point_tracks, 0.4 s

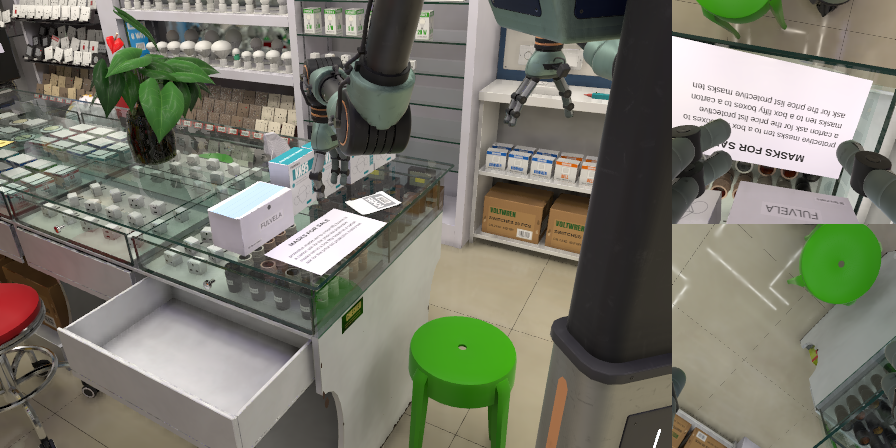R 469 -250 1263, 5 88 47, -97 15 -17, 126, tips 0 -75 146, 12 74 147, -12 74 147. L -14 -83 1182, 5 88 47, -44 44 -79, 69, tips 0 44 146, 12 -43 147, -12 -43 147. Camera 1425, -5 -88 -47
0: (545.7, 61.0, 1.207)
1: (567.5, 110.7, 1.276)
2: (509.8, 117.8, 1.250)
3: (0.000, -0.075, 0.146)
4: (0.012, 0.074, 0.147)
5: (-0.012, 0.074, 0.147)
10: (325.7, 130.9, 1.126)
11: (319.2, 192.7, 1.147)
12: (337.7, 176.8, 1.217)
13: (0.000, 0.044, 0.146)
14: (0.012, -0.043, 0.147)
15: (-0.012, -0.043, 0.147)

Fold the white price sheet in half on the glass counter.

0: (545.8, 61.0, 1.207)
1: (567.5, 110.7, 1.276)
2: (509.8, 117.7, 1.250)
10: (333.5, 131.2, 1.140)
11: (323.9, 191.7, 1.164)
12: (347.2, 177.1, 1.228)
